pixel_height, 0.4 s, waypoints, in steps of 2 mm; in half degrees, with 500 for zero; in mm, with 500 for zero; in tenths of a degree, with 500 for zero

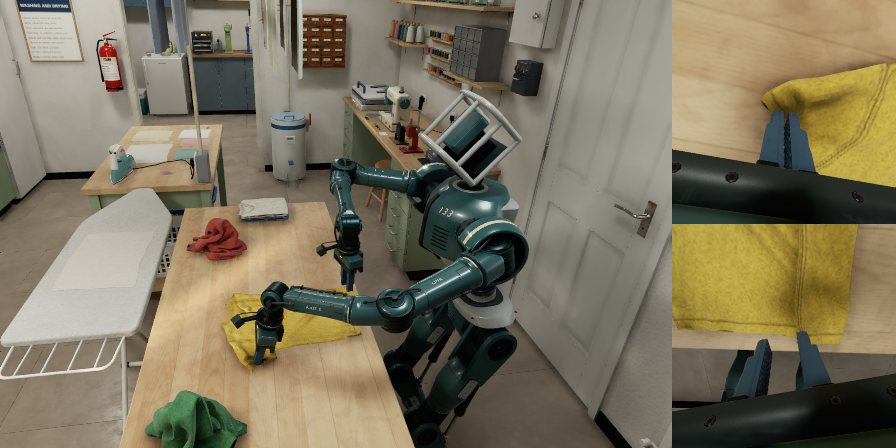R 55 825 1197, 0 100 1, -42 -1 91, 28. L -190 894 937, -26 96 -4, -18 -1 98, 3. Base. Camera 1790, 1 46 89, 100 -2 0

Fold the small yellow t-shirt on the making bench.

R348288484499509500500 L257359446500500499503 B500500500
